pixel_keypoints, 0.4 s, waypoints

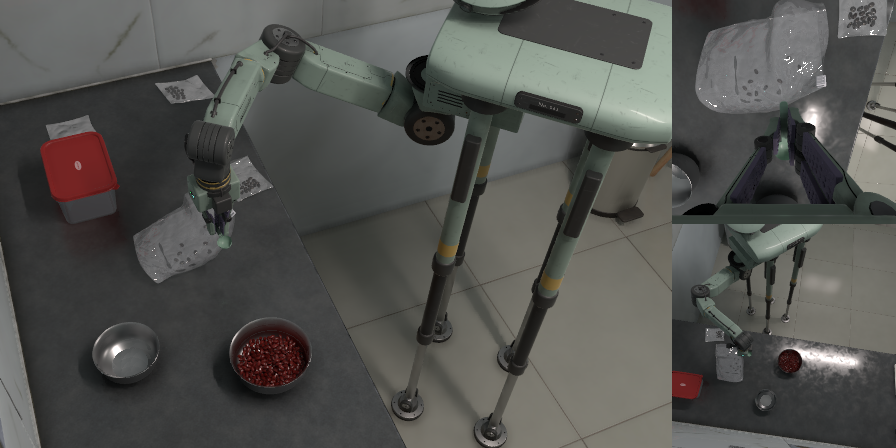R -236 1 1588, -8 57 81, 88 -35 34, 8. Camera 1325, 4 -66 -75

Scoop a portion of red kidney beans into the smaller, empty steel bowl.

R376496463369553465378544466
